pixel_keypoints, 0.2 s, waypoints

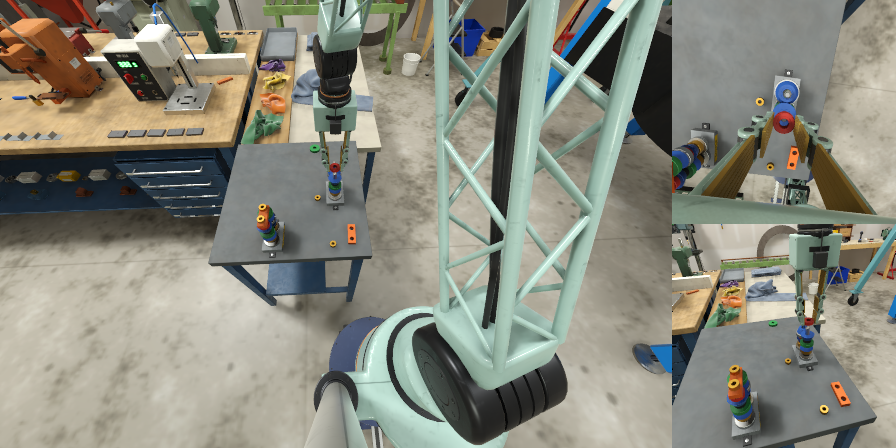R -4 -218 811, 0 51 86, 100 -4 3, 37. Camera 793, 0 -51 -86

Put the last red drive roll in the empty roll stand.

R498368502491409502504410502
